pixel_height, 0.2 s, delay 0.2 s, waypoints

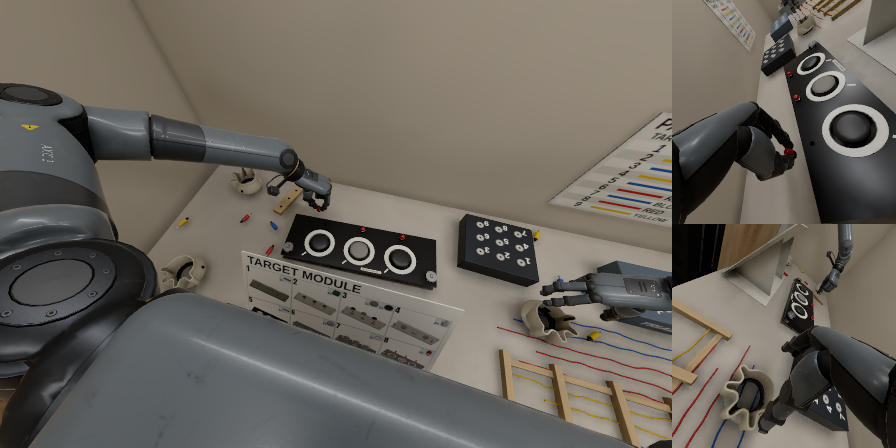R 549 533 118, 0 100 0, -93 0 37, 96, tips 17 -13 122, 29 102 125, 6 107 125, -13 40 67. L -53 567 433, 0 100 0, -100 0 -1, 0, tips 16 -34 123, 24 -56 125, 6 -45 63, -14 -43 56. Base. Head 17 57. Camera 666, 0 84 54, 100 0 0

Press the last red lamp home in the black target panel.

R576306133500500500500t500500500i501504498m500500500r500500500 L325215084499503500501t505484494i498518492m500500500r500500500 B500500500 E497499
